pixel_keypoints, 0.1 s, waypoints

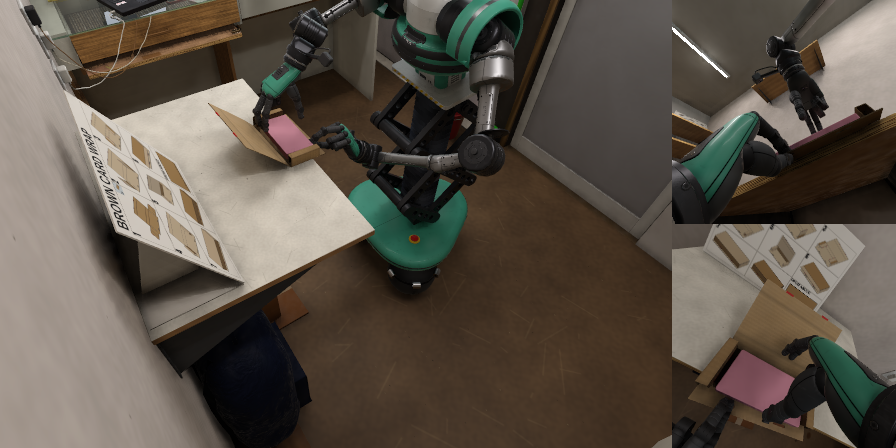R -137 -266 1113, 2 72 70, -86 37 -36, 88, tips 15 -5 124, 24 98 125, 7 98 125, -10 41 63, -22 40 56. L -61 -216 1154, -88 31 -35, -9 62 78, 0, tips 15 -41 124, 18 -51 125, 8 -52 124, -10 -43 56, -22 -42 50. Base. Camera 1694, -1 -64 -77

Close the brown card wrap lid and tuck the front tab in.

R440273494462332494428349496t500500500i500500500m500500500r500500502l501499503 L515362500476382500476373500t507470486i501514494m498510494r500500500l501500500 B500500500
